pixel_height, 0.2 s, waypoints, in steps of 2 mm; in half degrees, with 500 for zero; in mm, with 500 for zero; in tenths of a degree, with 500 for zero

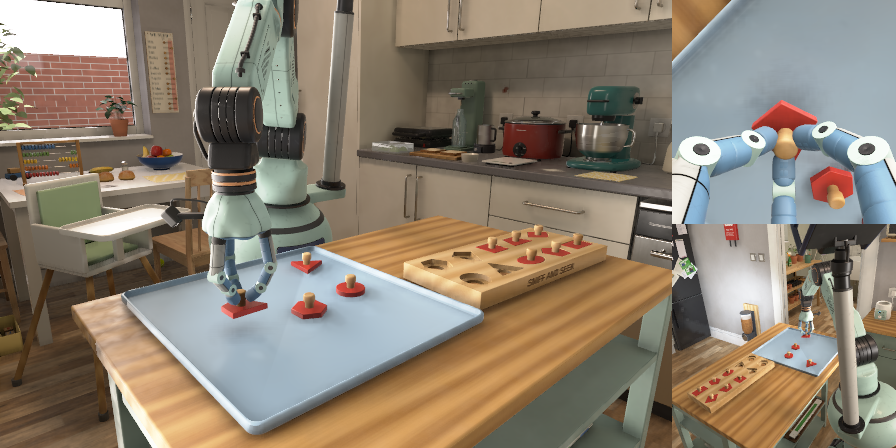R -139 277 643, 0 100 -1, 47 0 88, 13, tips 0 -14 146, 14 8 146, -12 7 146. Base. Camera 1224, 0 26 97, 100 0 0

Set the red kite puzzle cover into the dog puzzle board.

R279258493500517500487t500509496i488493494m512494493 B500500500
